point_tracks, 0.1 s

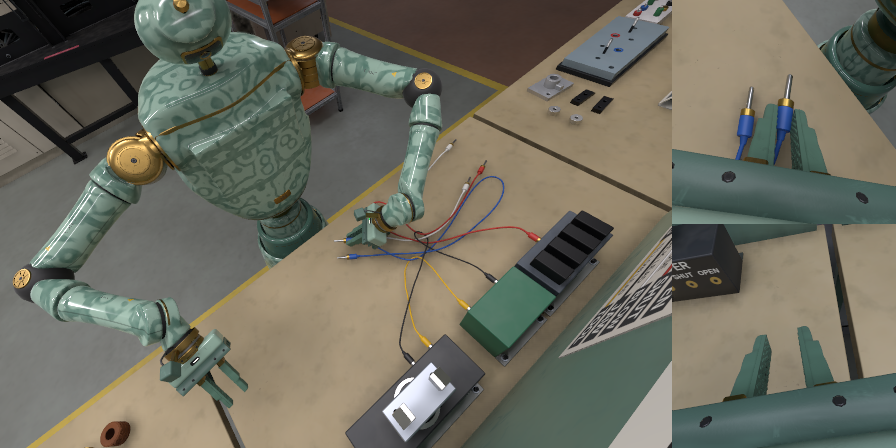R -203 339 601, 65 74 16, -69 66 -30, 28. L 44 44 870, -60 41 69, 6 -84 54, 14. Base. Camera 1596, -17 -54 -82
0: (190.5, 351.2, 0.582)
1: (243.1, 381.8, 0.608)
2: (224.4, 401.5, 0.594)
10: (379.2, 221.3, 0.788)
11: (350.4, 233.1, 0.880)
12: (350.1, 243.3, 0.861)
base: (0.000, 0.000, 0.000)

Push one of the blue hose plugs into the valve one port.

0: (190.4, 351.0, 0.582)
1: (243.0, 381.7, 0.608)
2: (224.4, 401.4, 0.594)
10: (384.6, 210.4, 0.769)
11: (354.3, 229.4, 0.851)
12: (355.1, 235.4, 0.839)
